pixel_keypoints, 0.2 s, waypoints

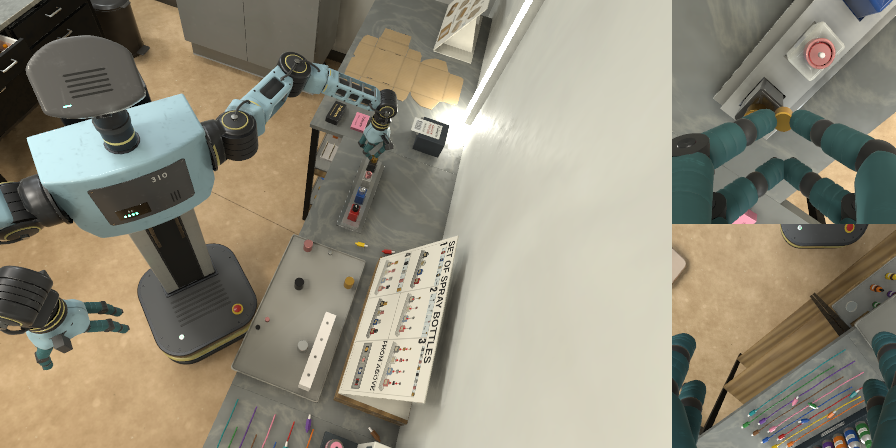R -467 209 741, -13 50 86, 85 -40 35, 112, tips 19 -66 131, 19 66 131, -19 66 131, -19 -66 131. L 124 -254 1413, -14 51 85, -90 29 -32, 7, tips 18 11 130, 19 -12 130, -19 -5 128, -19 5 128. Base. Camera 1198, 13 -50 -86

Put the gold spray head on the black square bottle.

R217639499 L544349523534386523538384521t500483492i500527485m500519488r500481488 B500500500
